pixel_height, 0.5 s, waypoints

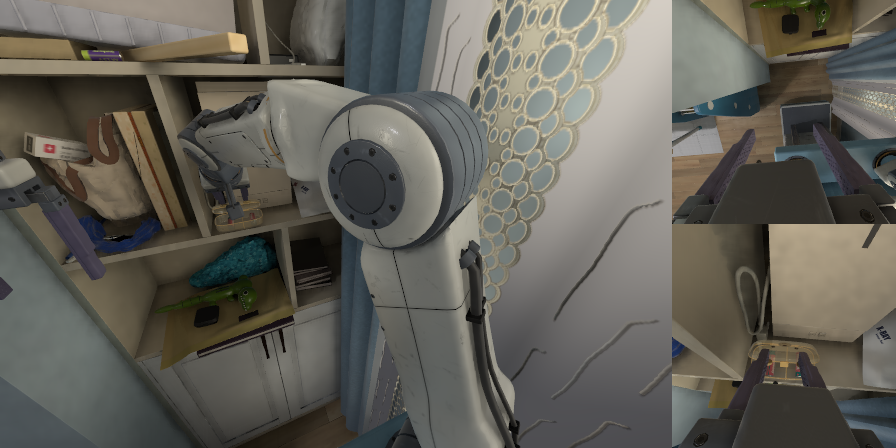R -245 241 517, -28 68 68, 93 1 37, 40. L -350 206 213, 0 100 0, 93 0 37, 80. Camera 324, 0 52 86, 100 0 0

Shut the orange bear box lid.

R234203071500500500500 L047277118
